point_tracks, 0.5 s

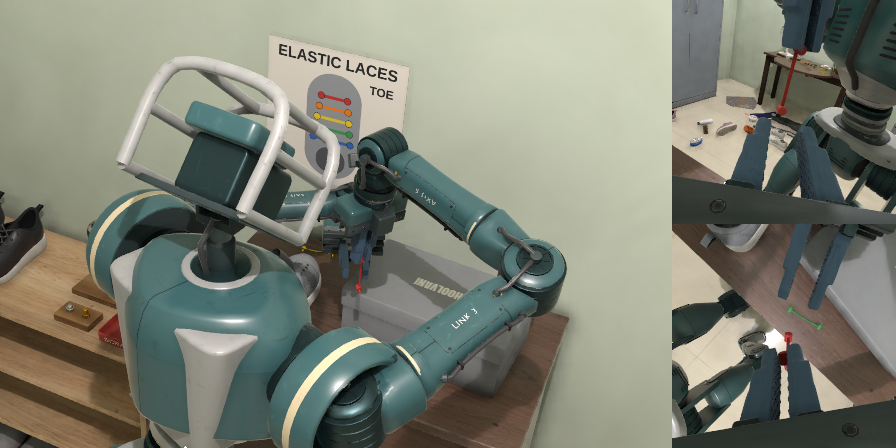R 41 49 1482, -14 76 63, 83 -25 49, 8. L 34 81 1566, 2 59 -81, -100 -5 -6, 23. Base. Camera 1113, 7 -84 -54
0: (372.0, 196.1, 1.406)
1: (352.9, 255.2, 1.475)
2: (366.8, 250.7, 1.489)
10: (351.8, 228.6, 1.663)
11: (341.9, 268.8, 1.565)
12: (366.7, 269.9, 1.567)
base: (0.000, 0.000, 0.000)

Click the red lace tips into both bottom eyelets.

0: (372.2, 196.1, 1.406)
1: (353.4, 255.1, 1.475)
2: (366.6, 250.8, 1.488)
10: (351.3, 228.7, 1.662)
11: (341.7, 269.1, 1.564)
12: (366.5, 270.1, 1.567)
